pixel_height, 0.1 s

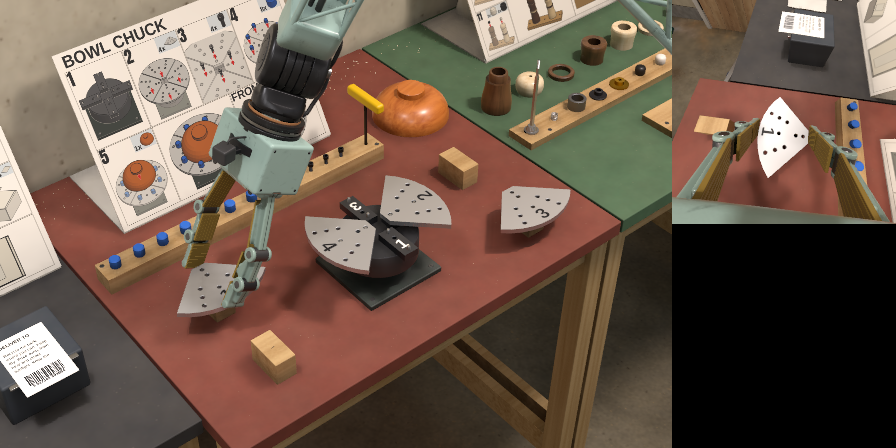R -204 1118 1187, -37 88 -28, -61 0 79, 95. Camera 1192, -2 65 76, 100 3 0

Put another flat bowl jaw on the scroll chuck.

R226253109500500500491
